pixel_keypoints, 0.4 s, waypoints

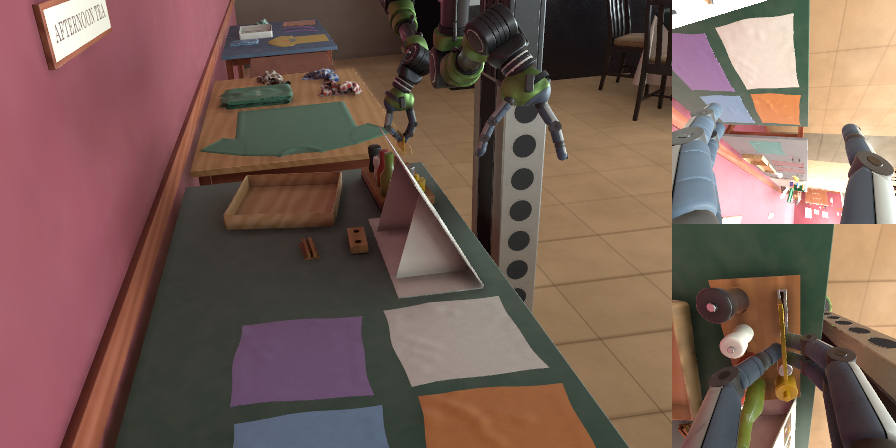R 201 -267 1926, 12 89 44, 97 -19 12, 0, tips 0 -9 145, 12 8 146, -12 7 146. L 345 -138 1175, -7 100 -2, 99 7 -10, 126, tips 0 75 145, 12 -74 147, -12 -74 147. Base. Camera 743, -7 -90 -42

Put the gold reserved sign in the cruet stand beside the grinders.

R563336515563391515569390514t500512495i500490495m500490496 L687293500723392500643385500 B500500500
